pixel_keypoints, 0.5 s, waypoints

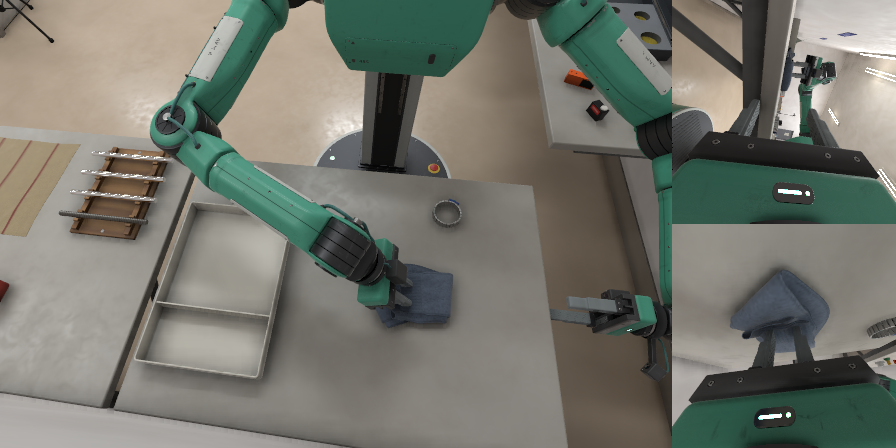R 130 128 702, 59 45 67, 15 -88 46, 26. L 426 159 694, -99 -10 13, -7 -47 -88, 70. Base. Camera 1514, -3 -47 -88

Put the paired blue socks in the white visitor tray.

R539566501570617503571585500 L795638500 B500500500
